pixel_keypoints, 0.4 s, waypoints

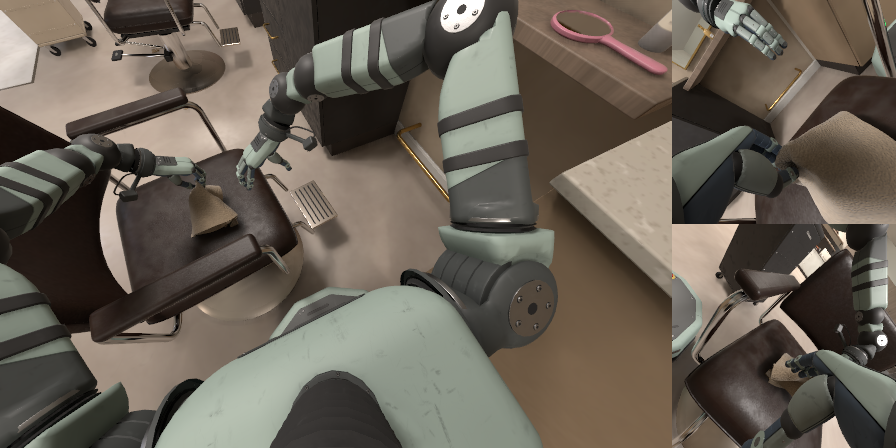R -168 -116 557, -1 43 90, -86 46 -23, 81, tips 13 -16 100, 17 93 103, 3 95 103, -11 96 99. L -388 -105 625, 1 42 91, -86 47 -21, 3, tips 13 -35 103, 16 -52 106, 3 -49 105, -10 -44 102. Camera 632, 0 -43 -90

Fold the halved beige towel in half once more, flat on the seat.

R416374500450417500413441500t500500500i500503499m500500500r500500500 L334399549360443542365440539t503486494i500514495m501504498r500500500
